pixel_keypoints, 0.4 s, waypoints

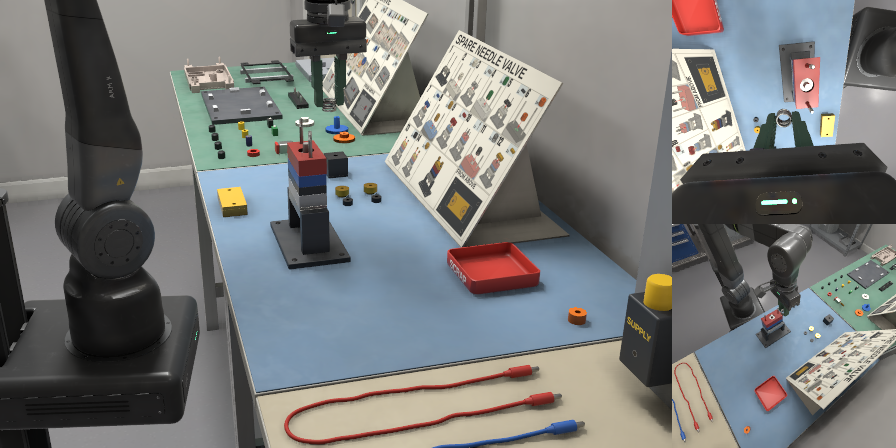R -11 -200 1323, 1 91 41, -97 11 -21, 22. Base. Camera 598, -1 -91 -41

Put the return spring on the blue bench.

R524217552535324549513327550 B500499500
